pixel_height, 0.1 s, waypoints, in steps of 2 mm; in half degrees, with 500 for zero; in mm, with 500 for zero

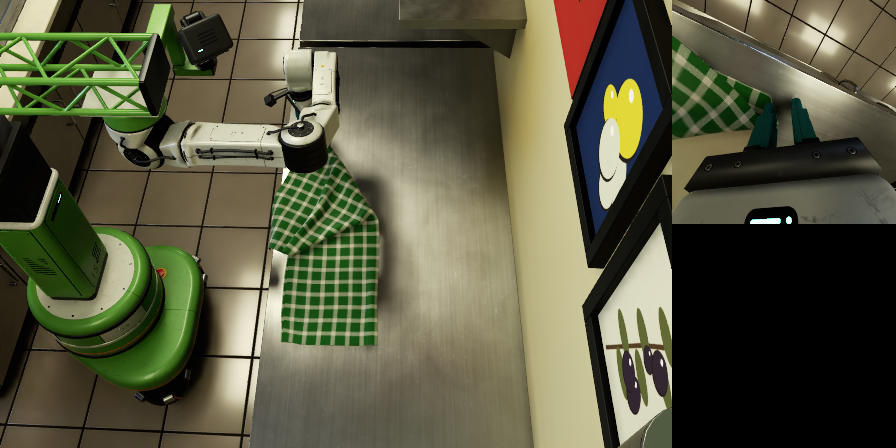R -151 1413 1248, 0 100 0, -52 0 86, 24. Camera 2339, -4 84 54, 100 5 0

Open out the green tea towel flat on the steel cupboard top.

R304123468500501500500
